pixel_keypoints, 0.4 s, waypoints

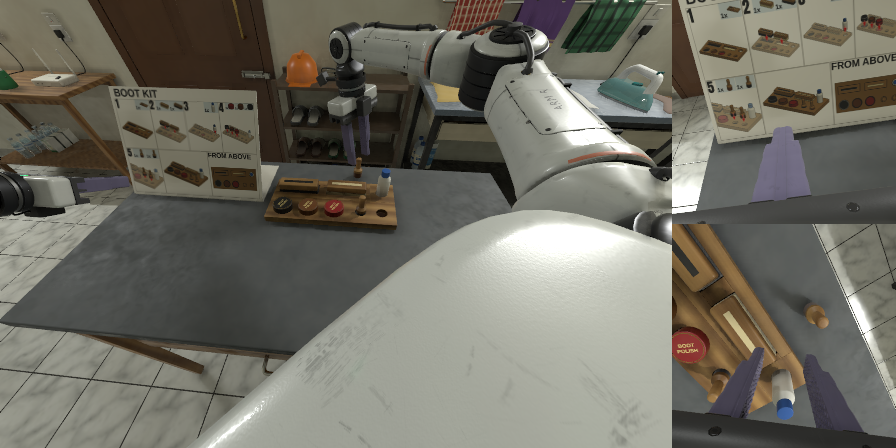R 66 -200 652, 17 67 72, 70 -60 40, 48. L -499 -97 518, 8 -28 96, 100 7 -7, 0. Base. Head -40 49. Camera 1279, 0 -66 -75

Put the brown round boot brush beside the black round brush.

R526333558513398562533386558 L219445500 B500500500 E500500
